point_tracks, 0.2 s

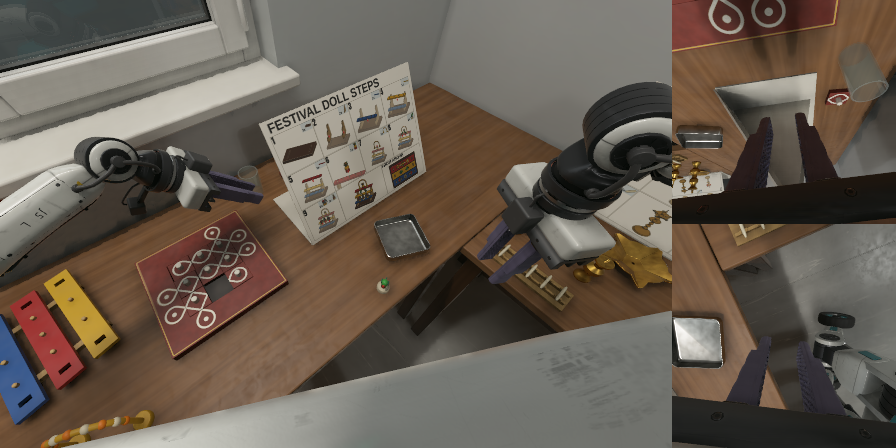R 260 68 450, -1 58 81, 14 80 -58, 32. L -187 -69 605, 54 9 84, -61 -64 46, 28. Base. Head -11 54. Camera 583, 0 -58 -81
0: (536.4, 221.4, 0.352)
1: (485.1, 250.6, 0.465)
2: (500.2, 278.8, 0.435)
10: (199.4, 180.0, 0.505)
11: (246.0, 185.5, 0.616)
12: (256.2, 198.3, 0.594)
base: (0.000, 0.000, 0.000)
head: (-0.198, 0.950)

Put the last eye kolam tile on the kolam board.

0: (536.3, 221.4, 0.352)
1: (485.1, 250.6, 0.465)
2: (500.2, 278.8, 0.435)
10: (186.4, 184.4, 0.498)
11: (234.7, 188.5, 0.611)
12: (245.5, 201.0, 0.590)
base: (0.000, 0.000, -0.038)
